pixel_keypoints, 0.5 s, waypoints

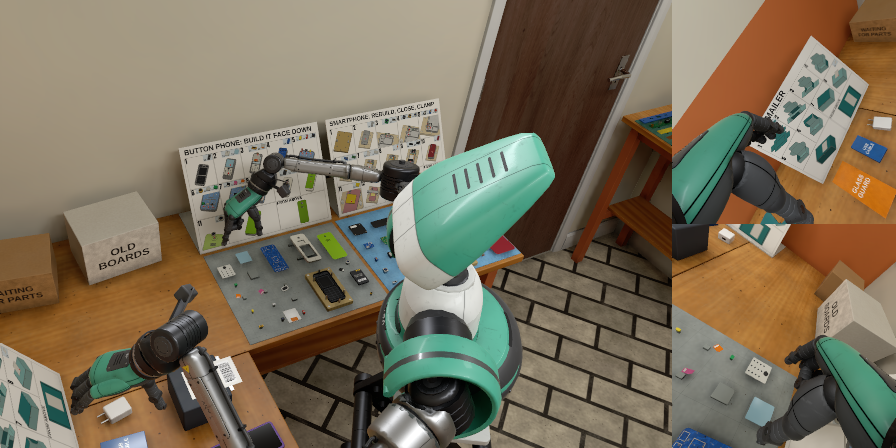R -255 33 1744, -5 82 57, -87 24 -42, 60, tips 15 -5 124, 15 97 126, 6 43 75, -10 40 66, -21 39 60. L -337 276 1023, -10 76 65, 99 13 0, 96, tips 15 12 123, 21 -106 124, 4 -106 125, -13 -107 122, -28 -104 102. Base. Camera 2098, 11 -76 -64

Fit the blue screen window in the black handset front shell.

R406491538416540533399547540t500520482i500481481m500500500r500500500l500500500 L279687500 B500500500
